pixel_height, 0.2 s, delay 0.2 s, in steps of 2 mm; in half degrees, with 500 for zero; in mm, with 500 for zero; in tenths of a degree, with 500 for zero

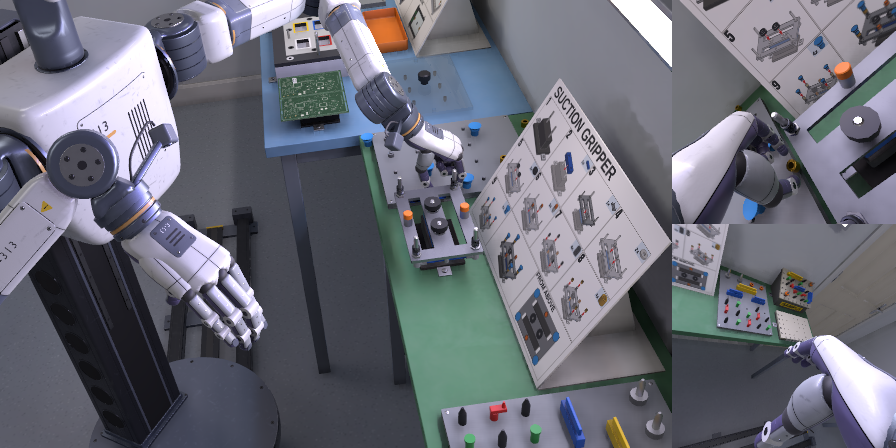R -203 626 605, 0 100 0, 89 0 -45, 96, tips 15 -12 123, 21 106 124, 4 106 125, -13 107 122, -28 104 102. L 115 898 1153, 0 100 0, -100 0 3, 16, tips 15 -25 124, 15 -68 125, 6 -44 74, -10 -40 66, -22 -39 60. Base. Camera 1754, -6 64 76, 100 10 0

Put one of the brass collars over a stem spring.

R213309564t500500500i500500500m500500500r500500500 L441189424500500500501t500500500i500500500m499500500r500500500l500500500 B500500500
